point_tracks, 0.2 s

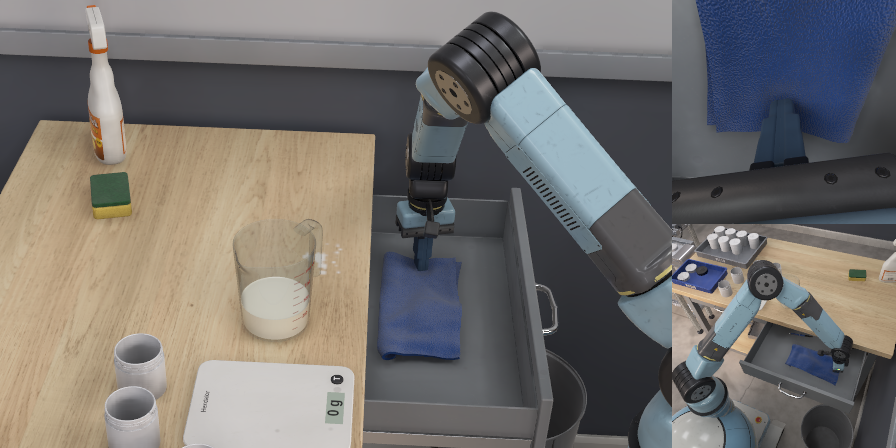R 156 68 2041, -3 82 57, -98 10 -19, 0. Camera 1990, 2 -82 -57
0: (425.3, 205.6, 1.973)
1: (425.7, 259.7, 2.043)
2: (415.1, 260.9, 2.039)

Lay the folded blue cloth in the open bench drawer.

0: (425.1, 206.3, 1.976)
1: (425.6, 260.2, 2.046)
2: (415.0, 261.4, 2.042)
